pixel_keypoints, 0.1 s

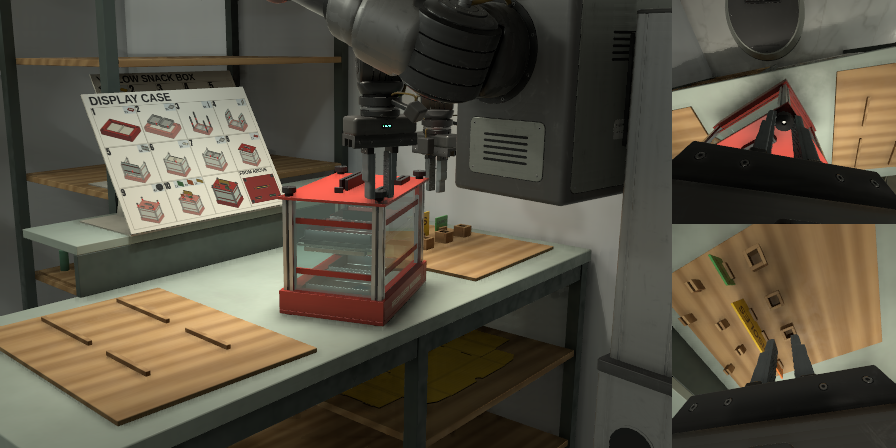R 226 -86 1781, 0 98 22, 62 17 -76, 20. L 70 -54 1268, 0 98 22, -92 9 -39, 23. Base. Camera 454, 0 -98 -22

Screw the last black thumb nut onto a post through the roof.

R599364500 L543340500526452500558449499 B500500500
